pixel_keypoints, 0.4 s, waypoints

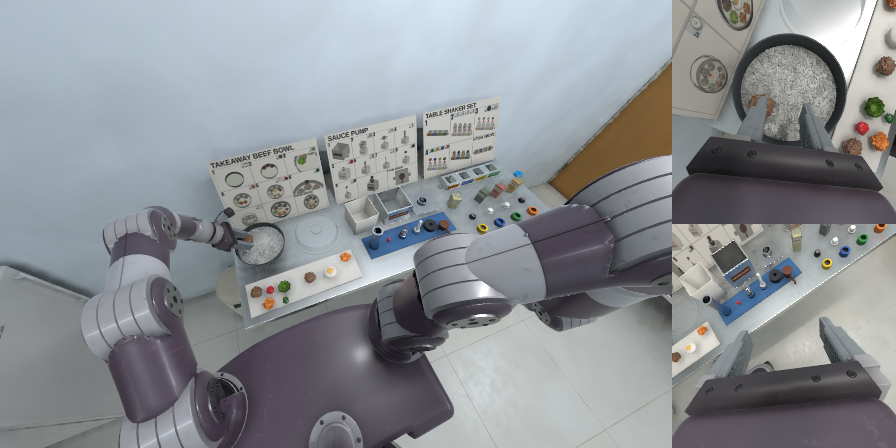R 392 109 631, 7 -13 99, 99 8 -6, 94. L -330 60 907, 46 22 86, 53 71 -46, 46. Base. Camera 884, 0 -56 -83

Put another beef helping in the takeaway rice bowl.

R682588499628559499674565499 L386581399420576430405562418 B500500500
